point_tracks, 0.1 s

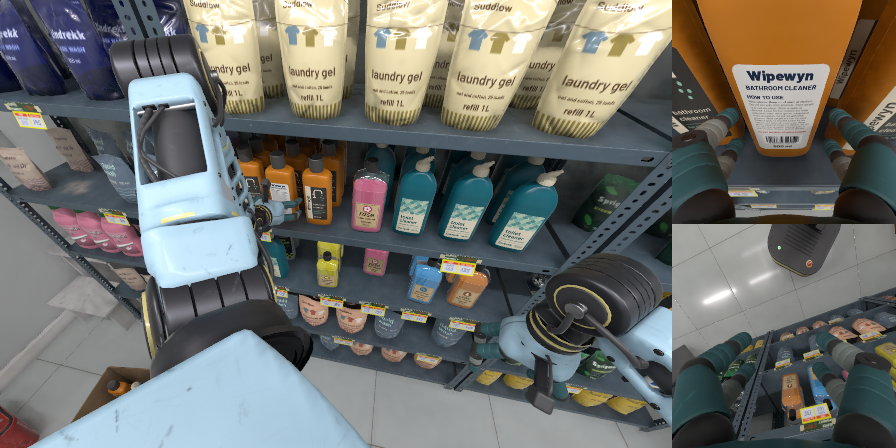R 270 233 407, 1 74 67, -85 -35 39, 64, tips 19 -40 131, 19 40 131, -19 40 131, -19 -40 131. L -163 -59 768, 18 -29 94, 98 14 -14, 89, tips 19 53 131, 19 -52 131, -19 -52 131, -19 52 131. Camera 1607, 0 -74 -68
0: (544.5, 335.5, 0.326)
1: (533.8, 384.1, 0.391)
2: (475.5, 353.9, 0.424)
3: (0.019, -0.040, 0.131)
4: (0.019, 0.040, 0.131)
5: (-0.019, 0.040, 0.131)
6: (-0.019, -0.040, 0.131)
10: (263.5, 213.4, 0.655)
11: (298.3, 205.7, 0.760)
12: (264.1, 201.0, 0.775)
13: (0.019, 0.053, 0.131)
14: (0.019, -0.052, 0.131)
15: (-0.019, -0.052, 0.131)
16: (-0.019, 0.052, 0.131)

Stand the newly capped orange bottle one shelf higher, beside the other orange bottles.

0: (544.8, 335.9, 0.326)
1: (534.1, 384.5, 0.390)
2: (475.6, 354.1, 0.423)
4: (0.019, 0.040, 0.132)
10: (254.9, 224.0, 0.615)
11: (292.8, 214.2, 0.720)
12: (257.0, 209.1, 0.735)
13: (0.019, 0.052, 0.131)
